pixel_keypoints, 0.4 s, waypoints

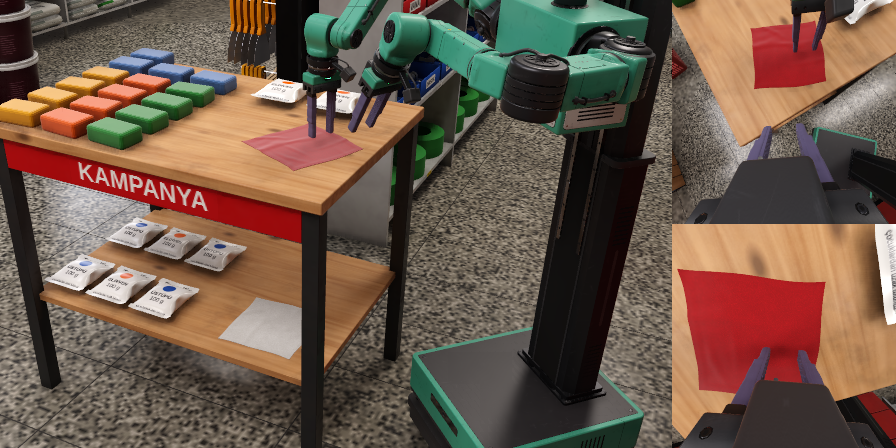R -34 -217 1769, -3 88 48, 78 -28 56, 40. L 52 -201 1532, -31 60 74, 78 -29 56, 35. Camera 1502, 2 -88 -48

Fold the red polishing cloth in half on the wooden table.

R457261509449340509466333507 L521296561512354557493362558
